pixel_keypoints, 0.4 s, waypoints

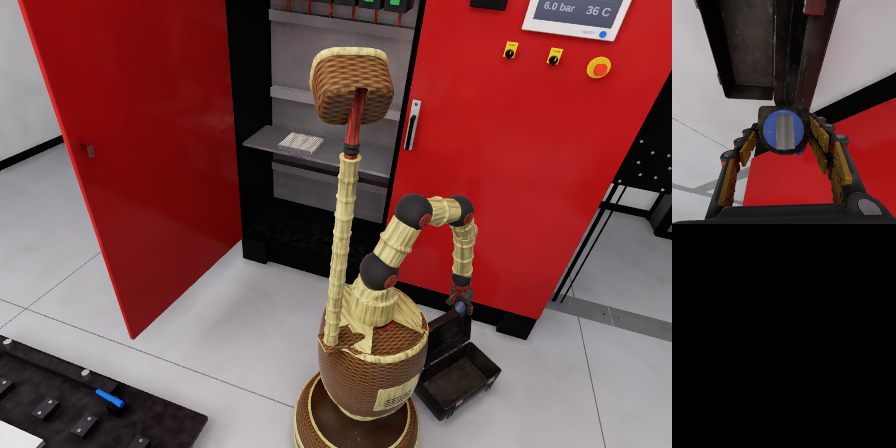R 589 388 1915, 23 60 76, -64 -50 59, 73. Camera 1817, 7 -81 -58

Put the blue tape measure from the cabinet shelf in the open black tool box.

R641655467650681465637662466
